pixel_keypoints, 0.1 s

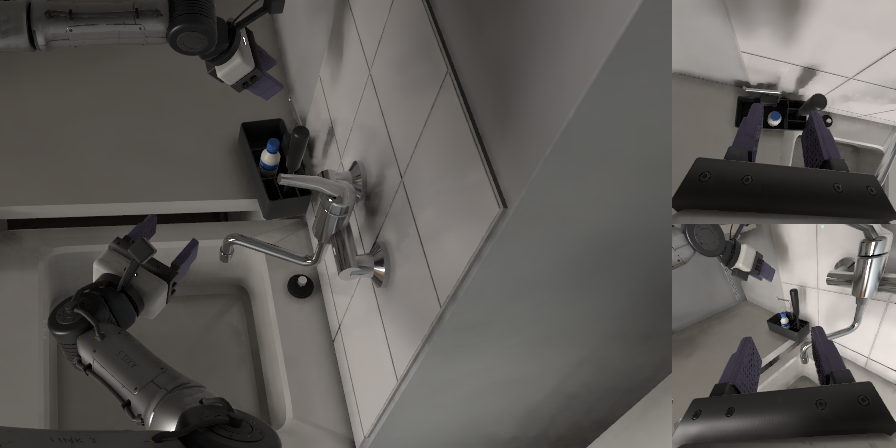R -224 23 1154, 46 -63 63, 86 49 -14, 56. L -111 -236 1378, 57 33 75, 24 81 -54, 44. Base. Camera 1239, 20 -58 -78

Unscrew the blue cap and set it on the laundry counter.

R279616499310504500357546500 L388238494441315493434273494 B504498516
